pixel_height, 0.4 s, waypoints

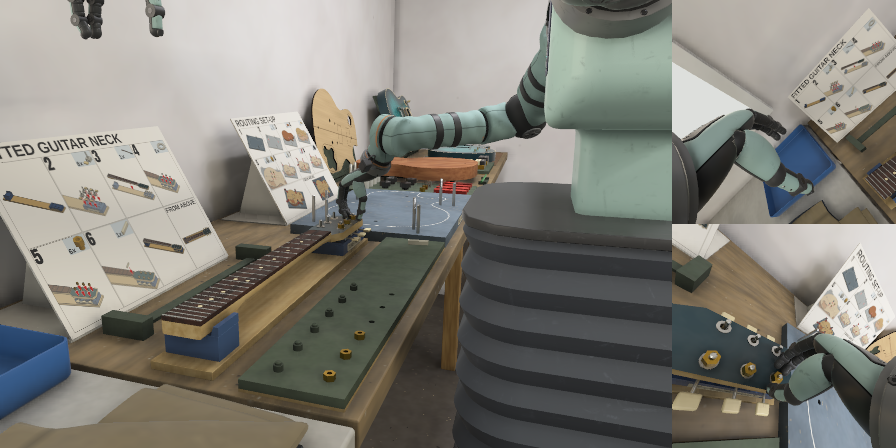R 37 271 1195, 1 100 1, -69 0 73, 21, tips 12 23 104, 20 56 105, 5 56 105. L -226 -61 632, 0 100 0, 94 0 -34, 70, tips 12 2 105, 18 -80 105, 3 -81 105. Base. Camera 329, 0 24 97, 100 0 0

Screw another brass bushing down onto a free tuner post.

R352214057498408500500t500500500i500501500m500501500 L121026389501500499500t500499500i500500500m500500500 B500500500
